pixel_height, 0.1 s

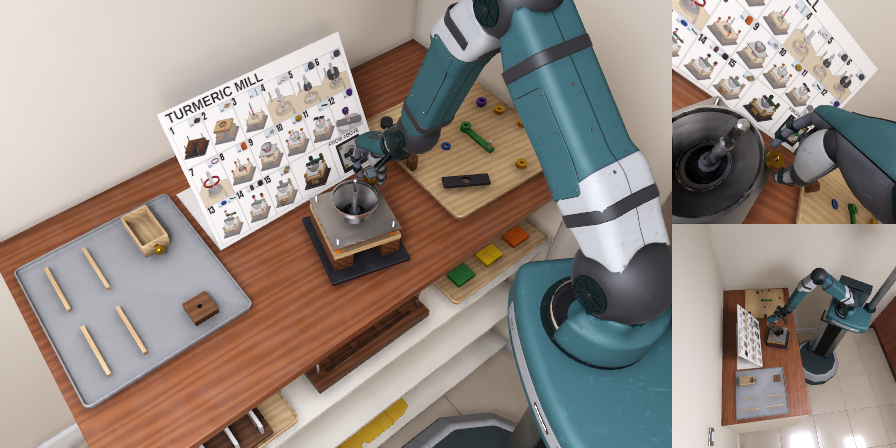R 60 919 849, 0 100 0, -49 0 87, 10, tips 2 29 124, 29 64 126, 6 44 69. Base. Camera 1029, -1 78 62, 100 1 0

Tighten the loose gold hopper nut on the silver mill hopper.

R369175110500500500490t503510499i499491498m500500499 B500500500
